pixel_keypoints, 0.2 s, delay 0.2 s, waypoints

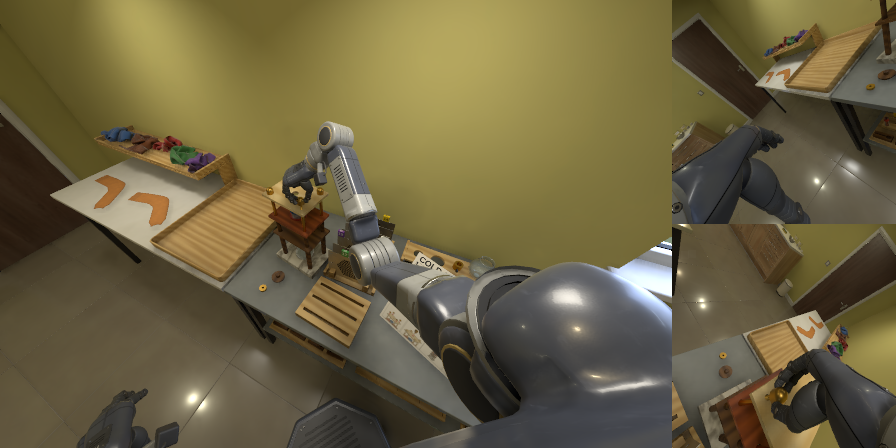R -113 -77 701, 1 58 81, -100 -5 5, 17, tips 15 29 124, 24 61 126, 6 62 125, -10 42 56, -22 42 51. L -381 402 454, -9 62 78, 67 62 -42, 96, tips 15 12 123, 21 -106 124, 4 -106 125, -13 -107 122, -28 -104 102. Base. Head -26 46. Camera 861, 0 -70 -72

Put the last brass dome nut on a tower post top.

R458424516467467515460466514t503517495i499489497m499494498r500500500l500500500 L270800501t500500500 B500500500
